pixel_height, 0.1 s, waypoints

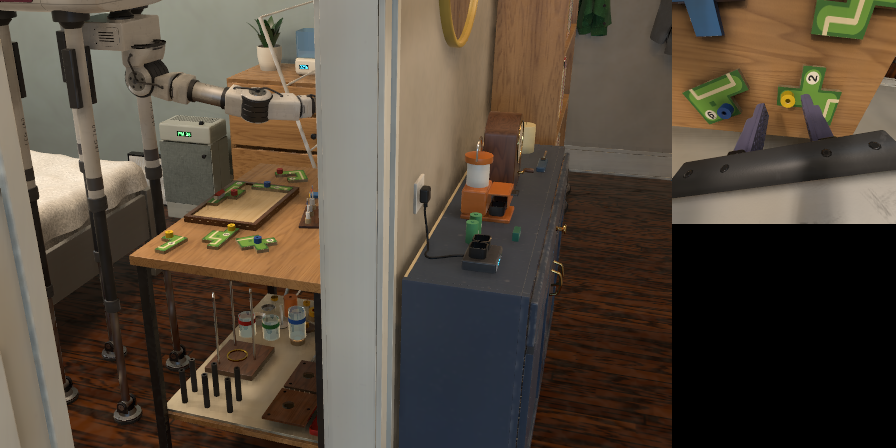R 98 766 2325, 0 100 0, -2 0 100, 42. Base. Camera 820, -1 38 92, 100 1 0

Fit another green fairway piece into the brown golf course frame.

R372173034500503500500 B500500500
